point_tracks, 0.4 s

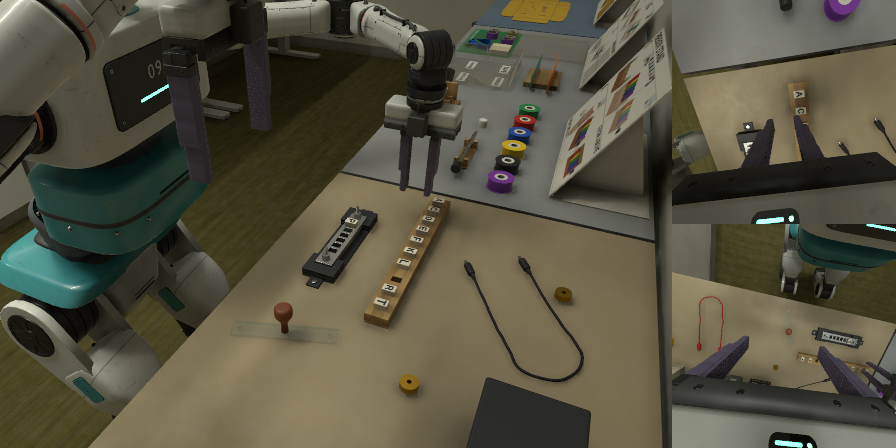R -120 -94 631, 0 82 57, 35 -54 76, 128. L 154 -73 1036, 0 82 58, 91 24 -34, 36. Base. Camera 613, 0 -82 -57
0: (219.2, 37.8, 0.562)
1: (197.5, 172.0, 0.574)
2: (261.4, 117.6, 0.687)
10: (421.1, 127.1, 0.967)
11: (429.5, 188.0, 1.027)
12: (401.3, 181.6, 1.046)
base: (0.000, 0.000, 0.000)

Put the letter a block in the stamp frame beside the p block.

0: (219.3, 37.8, 0.562)
1: (197.5, 171.9, 0.574)
2: (261.4, 117.6, 0.687)
10: (443.8, 128.8, 0.989)
11: (451.2, 188.2, 1.049)
12: (423.2, 182.1, 1.068)
